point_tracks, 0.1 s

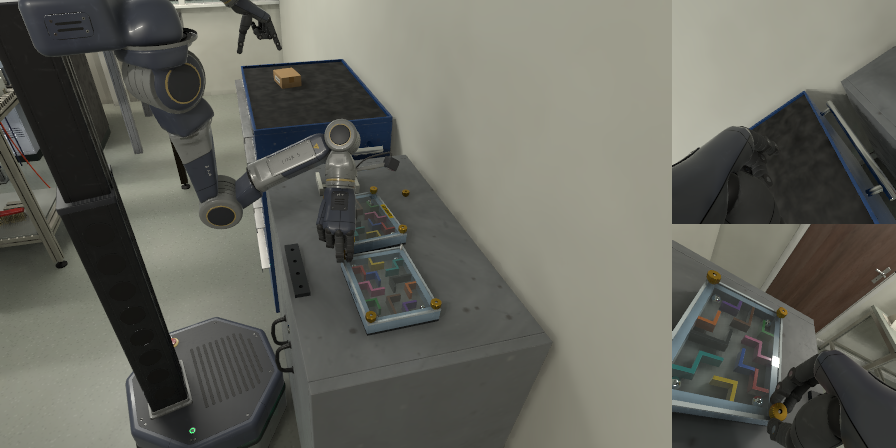R 19 59 909, 0 80 60, -9 60 -80, 12, tips 15 32 124, 24 59 126, 6 59 125, -10 43 56, -22 42 51. L -221 -512 1253, 0 80 60, -94 20 -27, 71, tips 15 12 123, 15 -104 124, 6 -44 74, -10 -41 66, -21 -39 60. Base. Camera 643, 0 -80 -60
0: (344.8, 204.2, 0.837)
1: (344.6, 246.3, 0.922)
2: (343.5, 256.1, 0.896)
3: (0.015, 0.032, 0.124)
4: (0.024, 0.059, 0.126)
5: (0.006, 0.059, 0.125)
6: (-0.010, 0.043, 0.056)
7: (-0.022, 0.042, 0.051)
10: (254.6, 1.2, 1.181)
11: (243.4, 48.4, 1.240)
12: (274.5, 45.6, 1.265)
13: (0.015, 0.012, 0.123)
14: (0.015, -0.104, 0.124)
15: (0.006, -0.044, 0.074)
16: (-0.010, -0.041, 0.066)
17: (-0.021, -0.039, 0.060)
base: (0.000, 0.000, 0.000)

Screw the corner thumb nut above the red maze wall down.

0: (344.8, 204.2, 0.837)
1: (344.5, 246.7, 0.921)
2: (343.5, 255.9, 0.897)
6: (-0.011, 0.043, 0.056)
7: (-0.021, 0.042, 0.051)
10: (254.6, 1.2, 1.181)
11: (243.5, 48.4, 1.240)
12: (274.5, 45.6, 1.265)
13: (0.015, 0.013, 0.123)
14: (0.015, -0.106, 0.124)
15: (0.006, -0.044, 0.075)
